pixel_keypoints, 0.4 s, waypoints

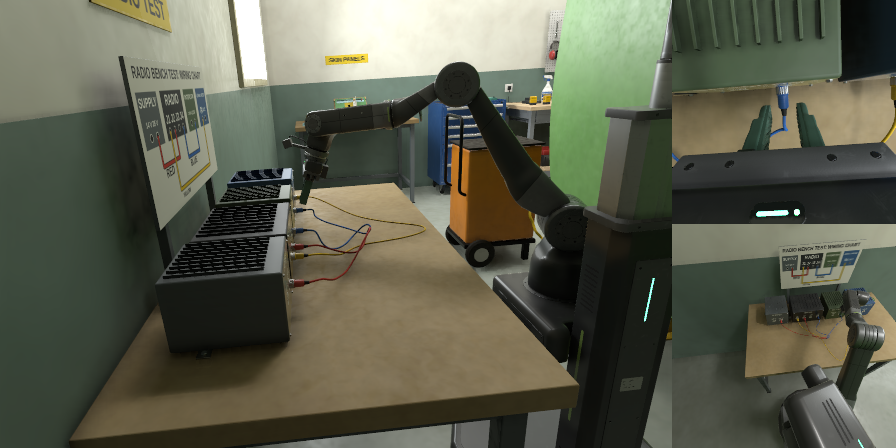R -96 -75 1227, -28 92 29, -8 -32 94, 28. Base. Camera 414, -6 -94 -33

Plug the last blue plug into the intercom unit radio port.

R491377468480441461479434477 B500500500
